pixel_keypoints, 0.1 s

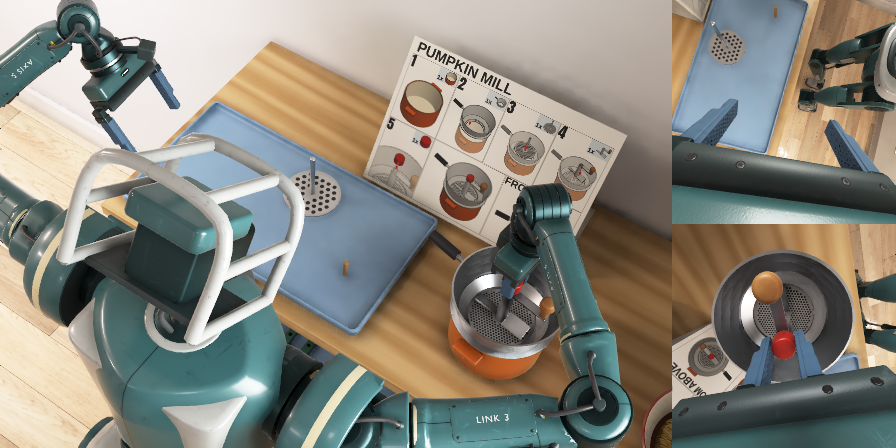R 285 95 1418, -3 58 82, -69 58 -44, 27. L -304 -162 1459, 40 71 58, -49 70 -52, 109. Base. Camera 1393, 3 -58 -82

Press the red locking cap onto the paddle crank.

R692525502680582498672594506 L275264500 B500500500
